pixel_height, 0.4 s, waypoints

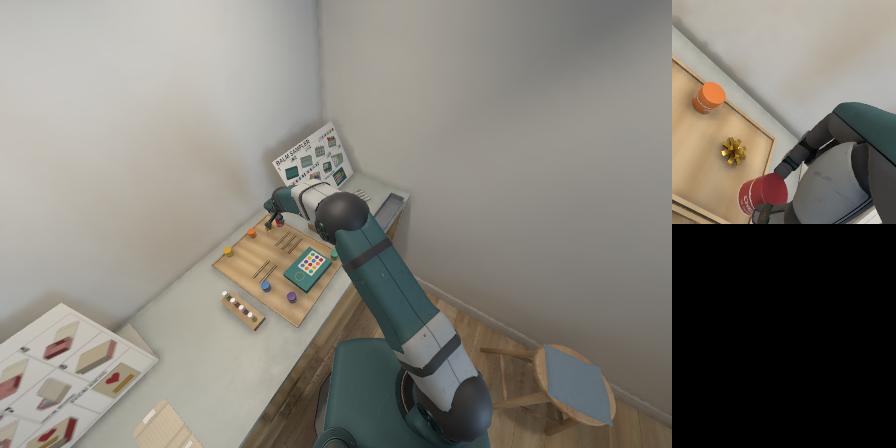R -237 704 597, 9 99 10, -72 -1 70, 16, tips 15 24 124, 15 67 125, 7 44 65. Base. Head 9 51. Camera 815, 0 78 63, 100 0 0

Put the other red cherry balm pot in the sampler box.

R301210112500516500485t501508499i501493498m500500499 B500500501
